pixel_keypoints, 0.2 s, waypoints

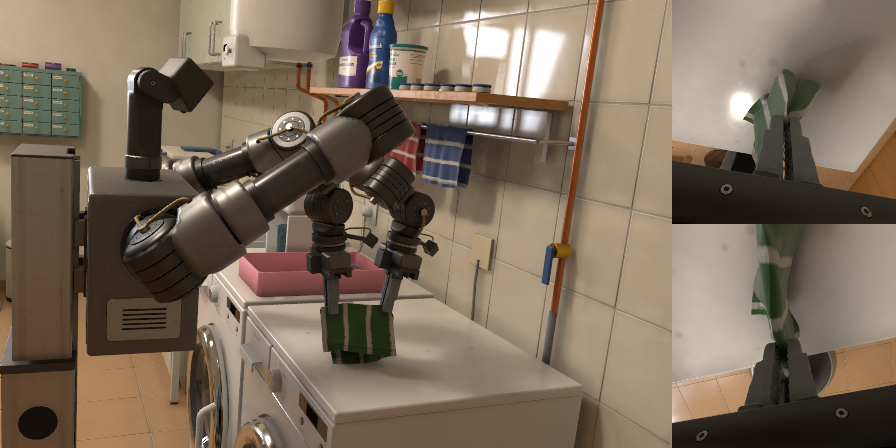R -9 166 1324, 3 97 22, 37 20 -91, 9. L 104 168 1361, -24 96 12, 37 20 -91, 4. Base. Camera 1375, 8 -98 -18

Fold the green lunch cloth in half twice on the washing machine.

R492547498492631496496635500 L559548496552635496545628500 B500500499
